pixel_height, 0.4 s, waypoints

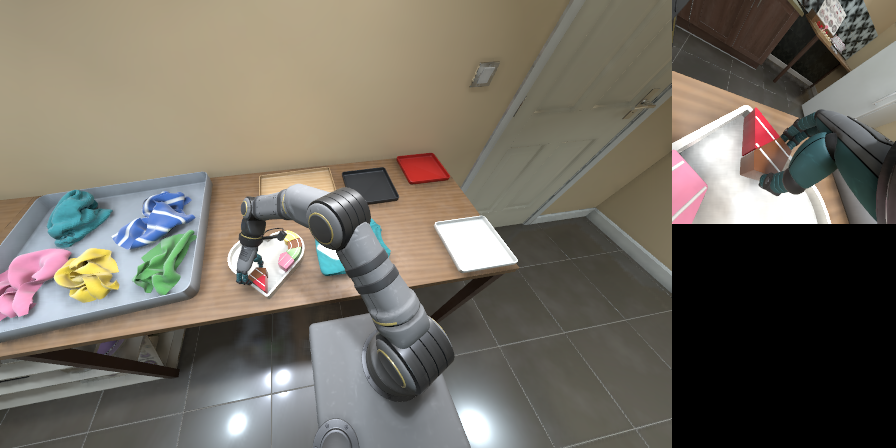R -250 639 304, 0 100 0, -45 0 -89, 42, tips 12 10 104, 17 66 105, 3 64 105. Base. Head -10 52. Camera 677, 0 79 62, 100 0 0

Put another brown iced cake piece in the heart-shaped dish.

R254273039501499501485t500506499i500497500m500498500 B500500500
